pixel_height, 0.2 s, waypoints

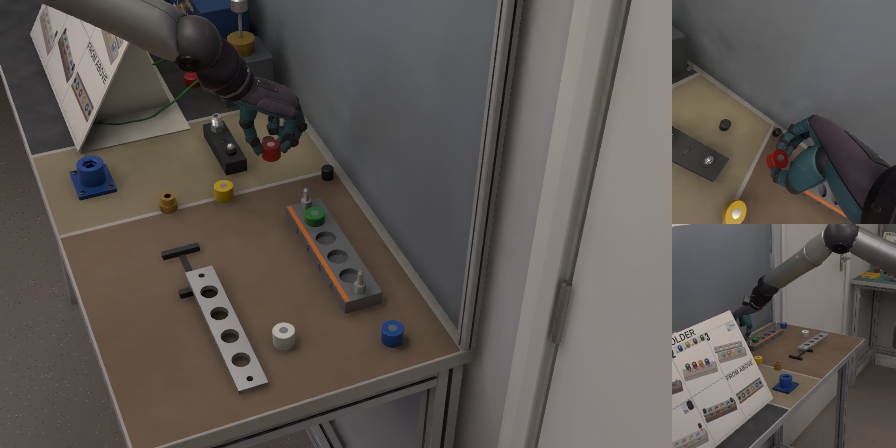R -87 932 1318, 0 100 0, 92 0 39, 23, tips 15 26 124, 23 65 125, 6 63 125, -10 42 56, -22 42 51. Base. Camera 1021, 1 64 77, 100 -1 0

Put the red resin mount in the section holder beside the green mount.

R274156101500500500485t501512497i499493498m500495498r500501499l500500500 B500500500
